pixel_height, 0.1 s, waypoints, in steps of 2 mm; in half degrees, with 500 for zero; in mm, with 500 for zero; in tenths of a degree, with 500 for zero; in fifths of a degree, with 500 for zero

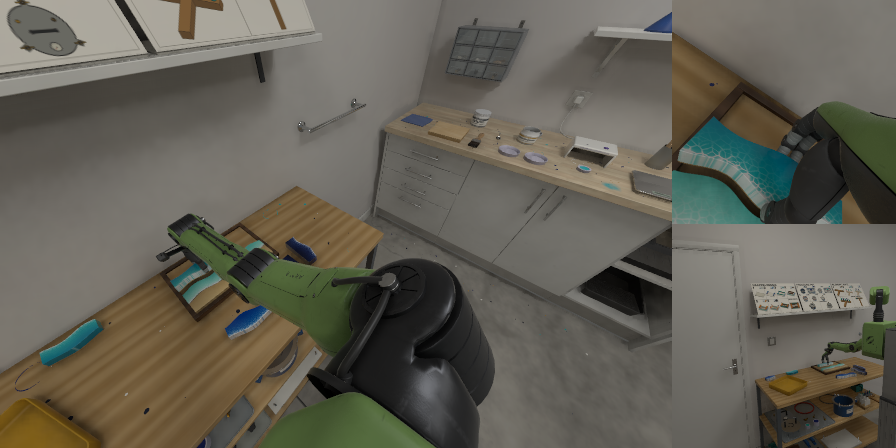R -459 643 431, 11 99 -12, -76 16 63, 49, tips 15 14 124, 23 78 125, 6 78 125, -10 43 55. Base. Head -57 46. Camera 1550, 0 72 70, 100 0 0

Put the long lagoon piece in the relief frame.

R200264452500500500485t503535491i499483497m500483495r500499501 B500500500 E501500
